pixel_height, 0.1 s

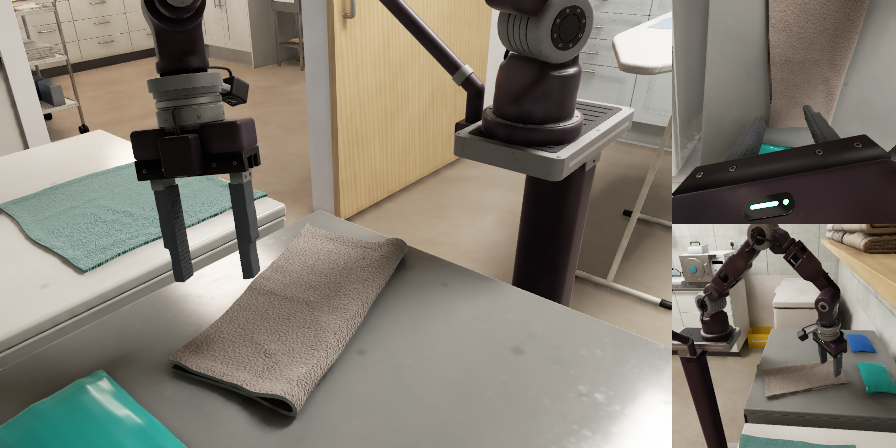R -133 311 501, 8 96 -25, 98 -12 -15, 62. Camera 394, -2 47 88, 100 3 0

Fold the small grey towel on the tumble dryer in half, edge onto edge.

R241233102505513507506
